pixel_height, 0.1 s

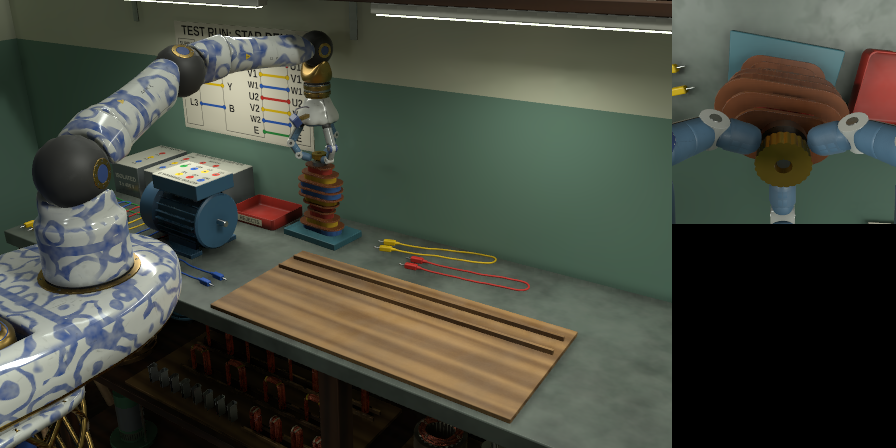R -52 507 1549, -1 100 0, -49 0 87, 34, tips 0 -25 131, 21 14 132, -22 12 131. Base. Camera 693, -1 39 92, 100 3 0

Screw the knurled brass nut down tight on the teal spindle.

R319160186500444500499t500500500i500500500m500500500 B500500500
